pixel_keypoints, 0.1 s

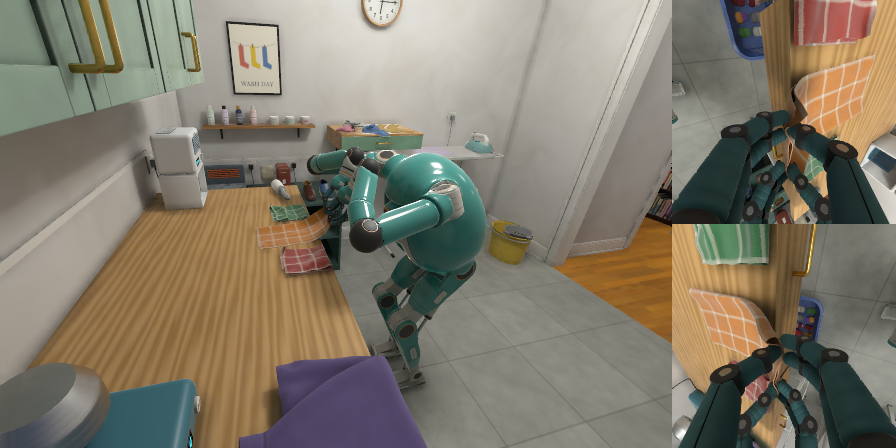R -28 -51 1193, -43 89 13, 80 31 52, 0, tips 0 -11 146, 12 4 147, -12 6 147. L -11 -13 1124, -52 75 41, -85 -41 -34, 0, tips 0 10 146, 12 -2 146, -12 -3 147. Base. Camera 1433, 3 -90 -44

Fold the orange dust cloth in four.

R505433494491474497495476497t500522489i500484492m500483491 L513449494495487496499490496t500480490i500514493m500516492
